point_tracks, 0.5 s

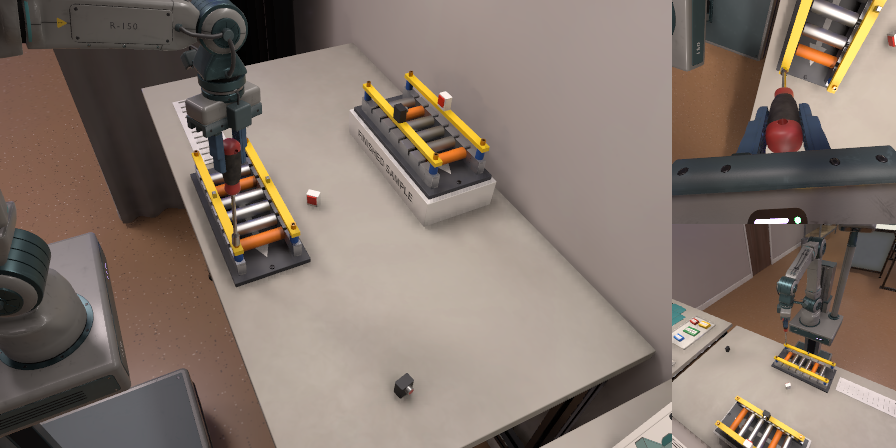R -176 -106 884, -5 77 64, 67 -45 59, 31. Base. Camera 843, 1 -69 -72
0: (222.4, 91.8, 0.807)
1: (216.4, 164.9, 0.868)
2: (240.8, 152.9, 0.899)
base: (0.000, 0.000, 0.000)

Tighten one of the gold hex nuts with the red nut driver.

0: (206.1, 101.6, 0.789)
1: (209.5, 171.7, 0.862)
2: (229.5, 159.6, 0.884)
